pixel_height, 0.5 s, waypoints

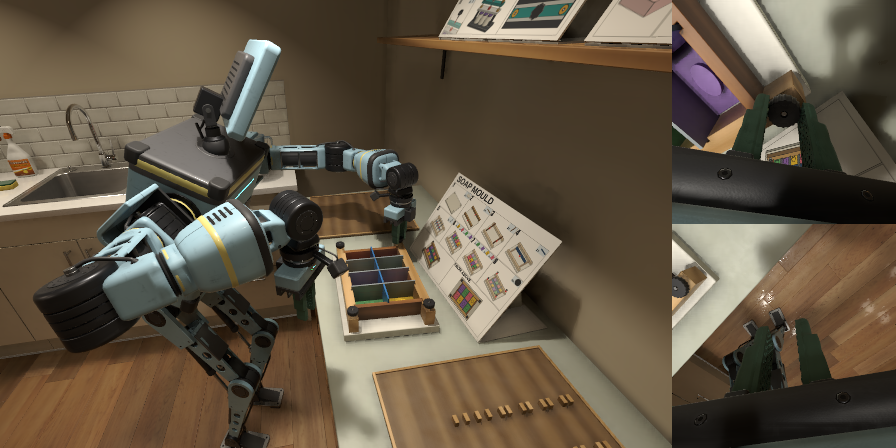R -80 474 504, 0 100 0, -38 0 -92, 22. L 174 585 929, 0 100 0, 66 0 75, 27. Base. Camera 674, -2 49 87, 100 4 0

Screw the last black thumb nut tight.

R305307200 L398236092499366501515 B500500500
